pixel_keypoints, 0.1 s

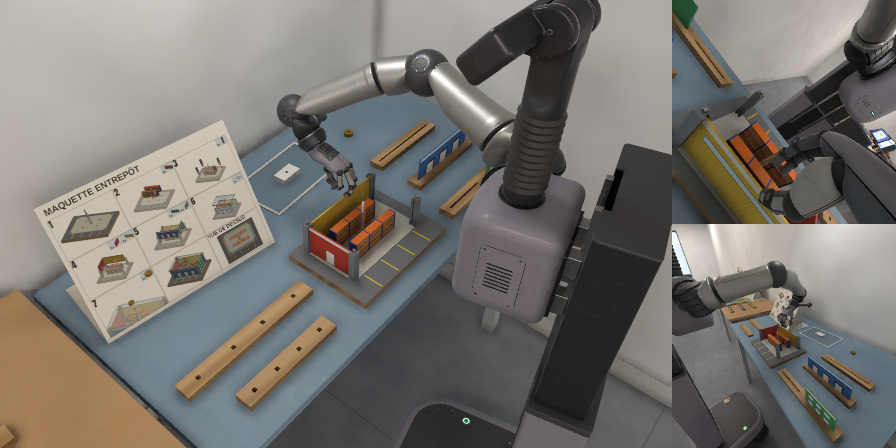R 10 -80 1447, 9 76 64, 80 33 -50, 26, tips 13 20 104, 20 59 105, 5 59 106, -9 34 54. Base. Camera 1809, -1 -72 -69

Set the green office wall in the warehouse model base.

R499358483494422485513433483t500499500i500500499m500500500r500500501 B500500500
